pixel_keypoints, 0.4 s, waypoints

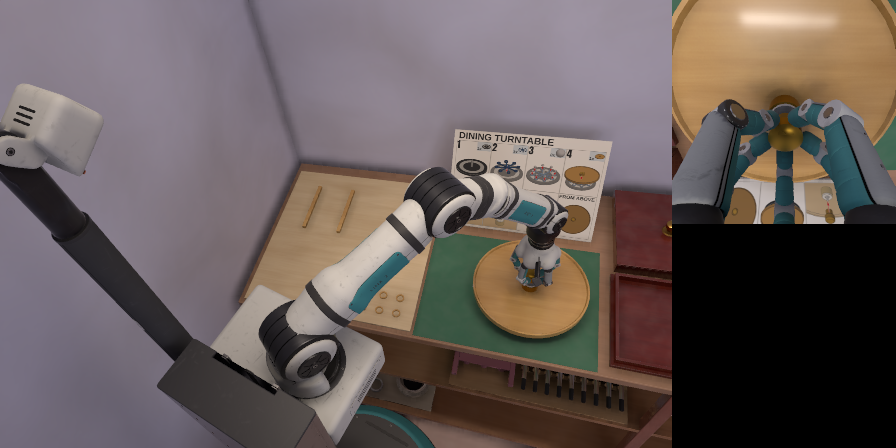R 520 132 1387, 16 61 78, -34 -70 62, 27, tips 0 -21 145, 21 -8 145, 14 18 145, -12 17 145, -19 -6 144. Base. Camera 1352, -17 -61 -78

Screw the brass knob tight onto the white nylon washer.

R701533500692579505696565495t500522486i470514477m480473477r518473477l528507481 B500500500
